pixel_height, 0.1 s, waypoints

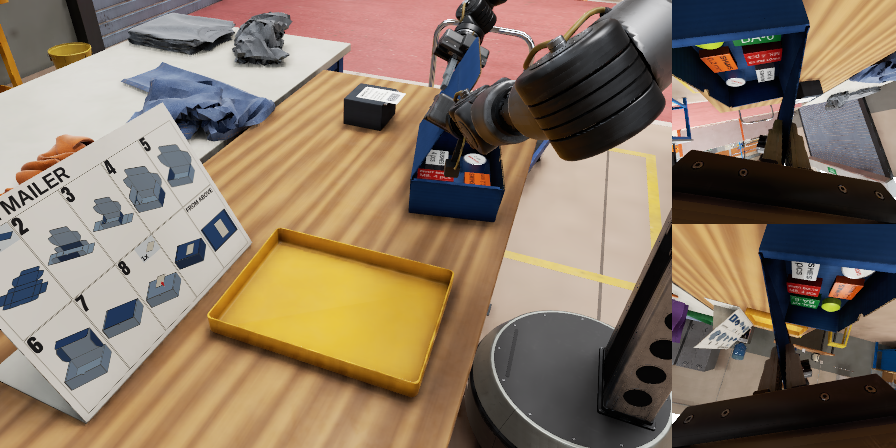R 248 445 1103, -38 49 -78, 89 42 -17, 7. L 210 445 913, -4 48 87, -88 -43 19, 7. Base. Camera 635, 0 60 80, 100 0 0

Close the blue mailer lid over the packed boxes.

R463099160508501545493 L463140158510499544493 B500500500
